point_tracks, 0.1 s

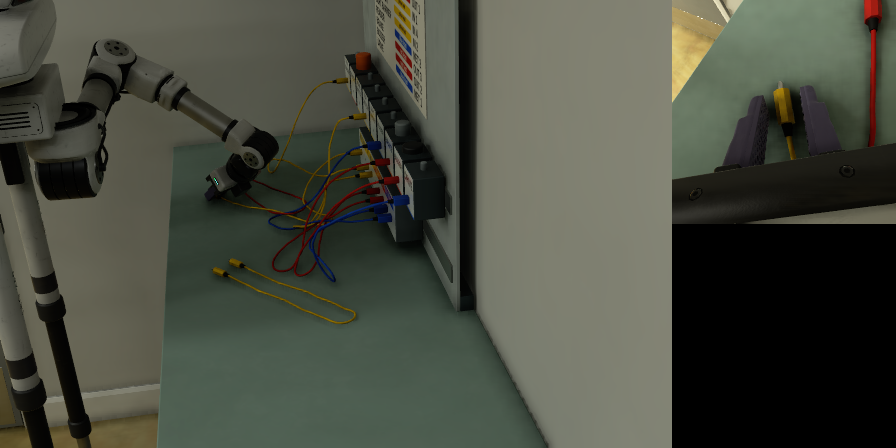R -276 -73 2171, -51 38 77, 70 -35 63, 28. Base. Camera 871, -6 -90 -43
0: (237.6, 169.5, 2.078)
1: (207.1, 194.8, 2.156)
2: (223.1, 188.0, 2.186)
base: (0.000, 0.000, 0.000)

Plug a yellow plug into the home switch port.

0: (237.7, 170.1, 2.079)
1: (212.1, 193.6, 2.166)
2: (218.8, 190.7, 2.178)
